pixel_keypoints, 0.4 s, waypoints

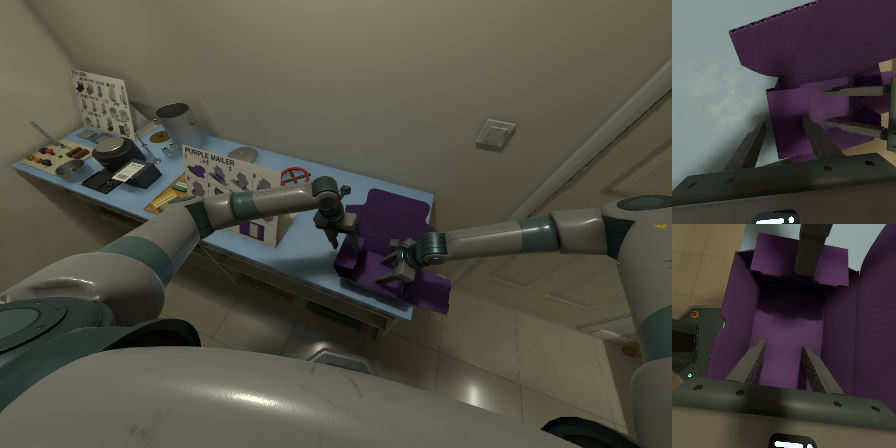R 162 170 800, -38 41 83, 37 -75 54, 66. L 34 80 779, 24 62 75, 90 15 -42, 68. Base. Head 12 54. Camera 766, 0 -59 -81

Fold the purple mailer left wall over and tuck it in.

R571550453545584454552548464 L501501505518536509499529502 B500500500 E499500
